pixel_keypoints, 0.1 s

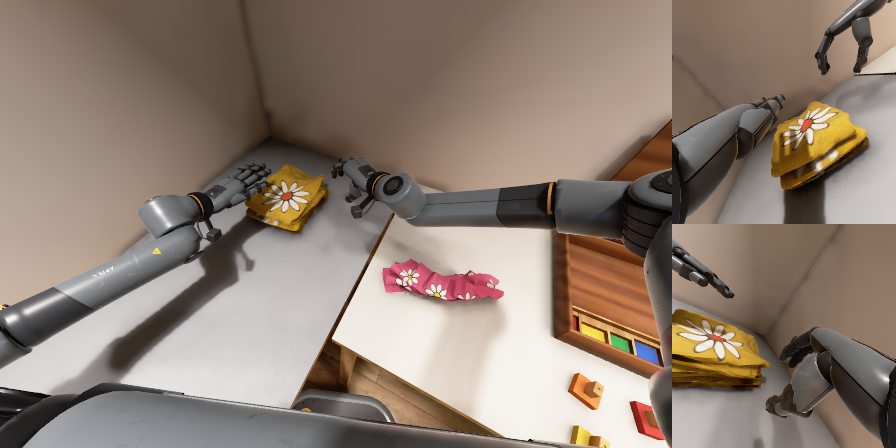R 20 -104 693, -30 23 93, -38 -92 10, 57, tips 16 10 124, 27 83 125, 6 84 125, -16 83 121. L -225 -51 681, 25 27 93, -39 91 -15, 28, tips 58 -103 74, 33 -143 97, 6 -153 101, -22 -145 97. Base. Camera 1371, 0 -63 -78

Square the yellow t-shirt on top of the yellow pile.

R524419511512465513499423504t500500500i500500500m500500500r500500500 L386444500t500500500i500500500m500501500r500501500 B500500500
